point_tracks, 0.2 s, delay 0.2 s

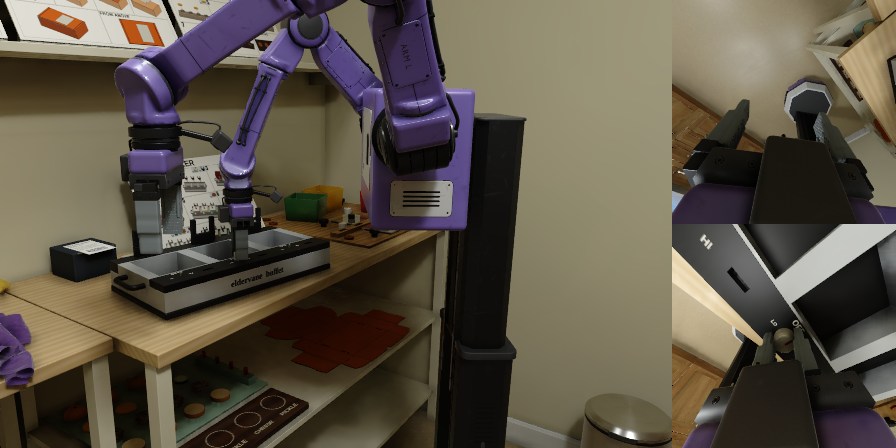R -225 67 1290, -1 97 23, -37 -22 90, 28. L -246 15 782, -1 97 24, -2 -24 97, 94. Base. Camera 472, 1 -97 -24
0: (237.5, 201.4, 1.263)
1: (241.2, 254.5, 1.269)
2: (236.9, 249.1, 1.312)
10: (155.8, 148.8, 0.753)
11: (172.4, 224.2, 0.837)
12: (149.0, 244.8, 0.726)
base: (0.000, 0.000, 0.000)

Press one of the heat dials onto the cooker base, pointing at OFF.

0: (237.7, 207.0, 1.265)
1: (240.2, 258.3, 1.284)
2: (238.4, 256.0, 1.302)
10: (155.9, 148.8, 0.753)
11: (172.5, 224.1, 0.837)
12: (149.1, 244.8, 0.726)
